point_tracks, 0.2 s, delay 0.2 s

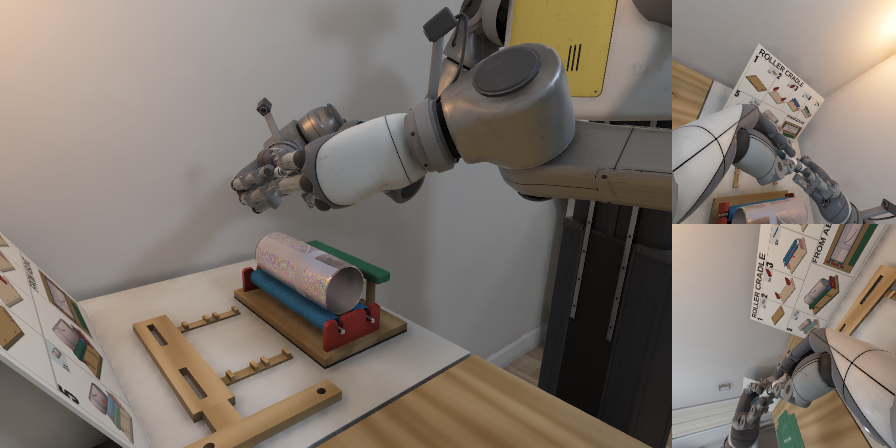R -75 -65 549, 44 3 -90, -67 67 -30, 3, tips 17 40 134, 25 59 135, 7 60 136, -11 46 60. L -41 -64 486, -48 -1 88, 78 -46 42, 2, tips 17 -39 134, 26 -56 134, 7 -59 136, -11 -47 60. Base. Camera 351, 1 -96 -28
0: (251.0, 177.6, 0.657)
1: (282.3, 165.7, 0.553)
2: (269.3, 177.3, 0.546)
3: (0.017, 0.040, 0.134)
4: (0.025, 0.059, 0.135)
5: (0.007, 0.060, 0.136)
6: (-0.011, 0.046, 0.060)
10: (354.0, 150.9, 0.380)
11: (306.8, 161.6, 0.490)
12: (290.7, 169.5, 0.481)
13: (0.017, -0.039, 0.134)
14: (0.026, -0.056, 0.134)
15: (0.007, -0.059, 0.136)
16: (-0.011, -0.047, 0.060)
base: (0.000, 0.000, 0.000)

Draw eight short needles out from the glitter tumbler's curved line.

0: (250.9, 177.6, 0.657)
1: (281.4, 166.5, 0.552)
2: (270.1, 176.6, 0.546)
3: (0.012, 0.053, 0.130)
4: (0.024, 0.054, 0.133)
5: (0.007, 0.052, 0.132)
10: (355.8, 151.0, 0.378)
11: (307.3, 162.0, 0.488)
12: (292.6, 169.2, 0.480)
13: (0.015, -0.053, 0.129)
14: (0.025, -0.053, 0.133)
15: (0.006, -0.048, 0.130)
